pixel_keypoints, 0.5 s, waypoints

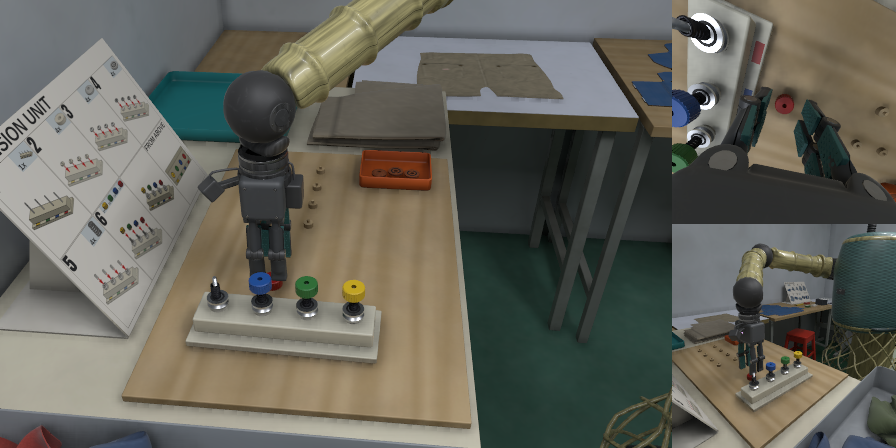R -93 47 901, 0 82 58, 6 -58 81, 42. Base. Camera 1426, 0 -81 -58

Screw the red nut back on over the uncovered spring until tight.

R431471523433595522439554521 B500500500
